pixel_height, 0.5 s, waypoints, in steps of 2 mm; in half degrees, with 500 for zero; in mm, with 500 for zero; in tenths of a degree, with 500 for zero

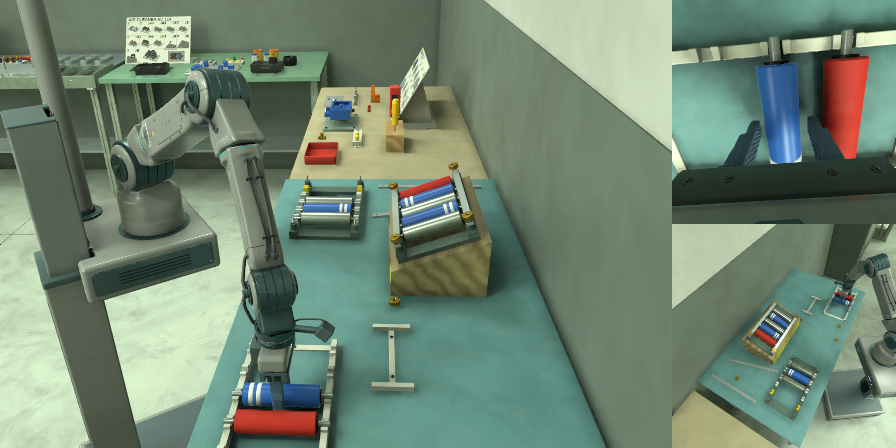R -120 754 809, 0 100 0, -7 0 -100, 54. Base. Camera 1637, -1 46 89, 100 3 0

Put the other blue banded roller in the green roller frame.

R280384449500500500476 B500500501
